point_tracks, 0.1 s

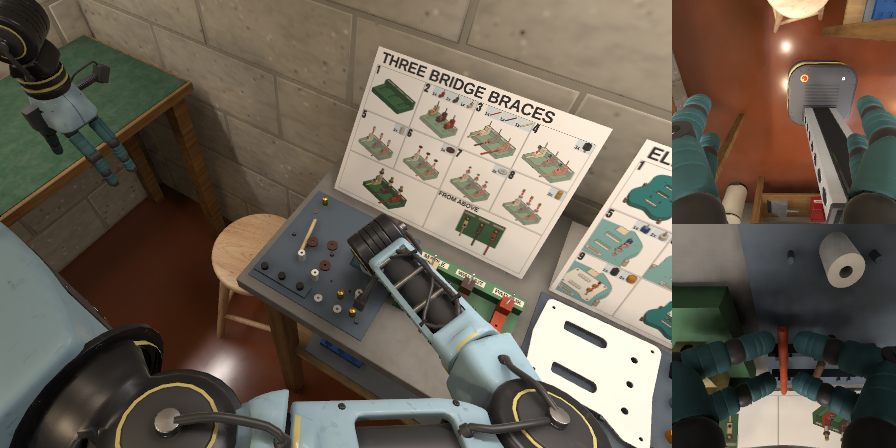R 100 89 788, 19 28 94, -85 -43 29, 11, tips 19 -13 110, 19 14 109, -19 14 109, -19 -14 109. L -404 -112 695, -2 59 81, 86 43 -29, 112, tips 19 66 131, 19 -66 131, -19 -66 131, -19 66 131. Base. Camera 1553, 2 -59 -81
0: (383.5, 258.0, 0.675)
1: (395.8, 274.5, 0.784)
2: (381.0, 266.7, 0.793)
3: (0.019, -0.013, 0.110)
4: (0.019, 0.014, 0.109)
5: (-0.019, 0.014, 0.109)
6: (-0.019, -0.014, 0.109)
10: (53.9, 94.6, 0.599)
11: (119.4, 170.8, 0.676)
12: (64.7, 140.3, 0.714)
13: (0.019, 0.066, 0.131)
14: (0.019, -0.066, 0.131)
15: (-0.019, -0.066, 0.131)
16: (-0.019, 0.066, 0.131)
base: (0.000, 0.000, 0.000)

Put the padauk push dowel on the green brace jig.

0: (383.4, 258.2, 0.676)
1: (395.7, 274.6, 0.784)
2: (381.0, 266.9, 0.794)
4: (0.019, 0.014, 0.108)
10: (53.8, 94.7, 0.598)
11: (119.4, 170.8, 0.676)
12: (64.7, 140.4, 0.714)
